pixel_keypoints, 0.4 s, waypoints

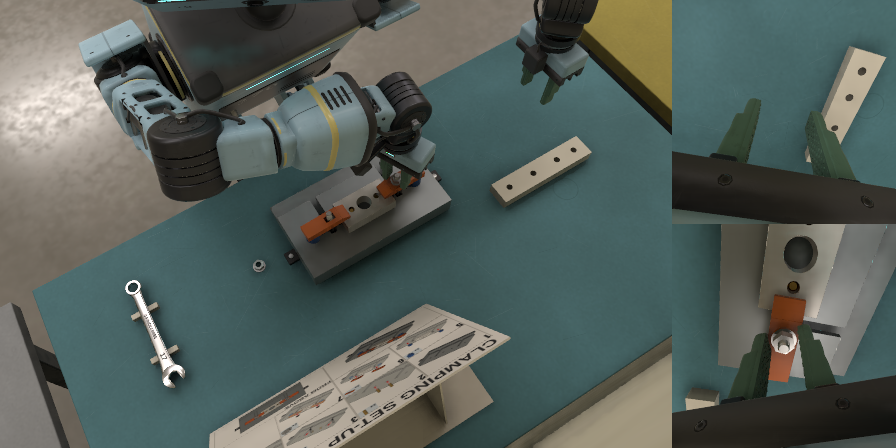R 107 -84 1048, 6 43 90, -82 -50 29, 26. L 360 -245 1060, 7 44 90, 53 75 -40, 42. Base. Camera 1002, -6 -43 -90

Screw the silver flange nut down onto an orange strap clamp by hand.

R561370500572422508547433492 L716224500 B500500500
